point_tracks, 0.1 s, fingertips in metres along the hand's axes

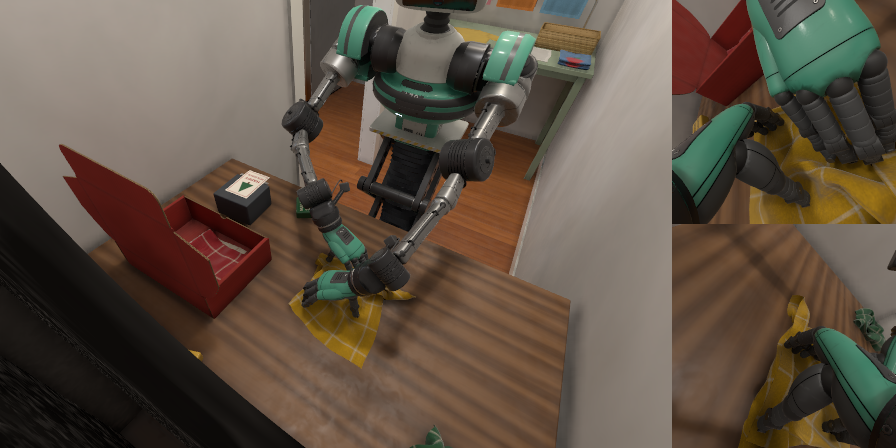R 30 115 854, -9 75 66, 82 43 -38, 96, tips 15 -10 124, 21 104 124, 4 104 125, -12 105 122, -28 103 103. L -5 186 781, -7 74 66, 91 32 -26, 96, tips 15 9 124, 21 -102 125, 4 -102 125, -13 -103 122, -28 -101 104. Base. Camera 694, 4 -71 -70
0: (352.2, 233.7, 0.775)
1: (328.2, 257.3, 0.876)
2: (366.1, 279.0, 0.832)
3 thumb: (0.015, -0.010, 0.124)
4 index: (0.021, 0.104, 0.124)
5 middle: (0.004, 0.104, 0.125)
6 ring: (-0.012, 0.105, 0.122)
7 little: (-0.028, 0.103, 0.103)
10: (336.3, 269.1, 0.701)
11: (355.7, 312.2, 0.765)
12: (310.6, 293.4, 0.796)
13 thumb: (0.015, 0.009, 0.124)
14 index: (0.021, -0.102, 0.125)
15 middle: (0.004, -0.102, 0.125)
16 ring: (-0.013, -0.103, 0.122)
17 little: (-0.028, -0.101, 0.104)
base: (0.000, 0.000, 0.000)

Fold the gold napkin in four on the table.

0: (353.3, 232.4, 0.780)
1: (329.2, 255.9, 0.881)
2: (366.9, 277.5, 0.837)
4 index: (0.020, 0.104, 0.125)
10: (336.6, 270.2, 0.703)
11: (355.9, 313.0, 0.768)
12: (311.1, 294.3, 0.798)
13 thumb: (0.015, 0.008, 0.125)
14 index: (0.022, -0.101, 0.126)
15 middle: (0.004, -0.103, 0.126)
17 little: (-0.028, -0.102, 0.104)
